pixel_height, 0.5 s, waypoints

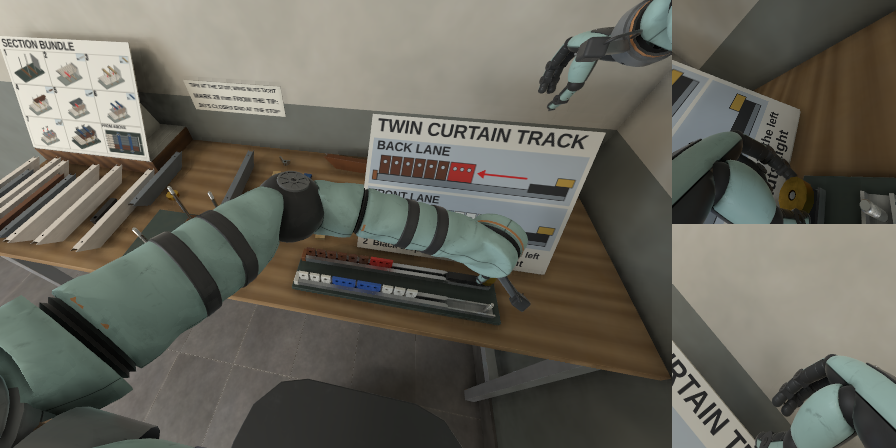R 337 210 424, 2 98 20, 10 -21 97, 26, tips 13 20 105, 18 58 106, 4 59 105. L 300 499 255, 0 100 -1, -83 -1 -56, 14, tips 10 -20 105, 19 -57 106, 6 -37 59. Base. Head 12 46. Camera 549, -2 78 62, 100 2 0

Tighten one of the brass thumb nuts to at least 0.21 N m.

R550093339498500499501t500500500i500500500m500500500 L487276049501500500494t486497500i510503499m500500499 B500500500 E501500
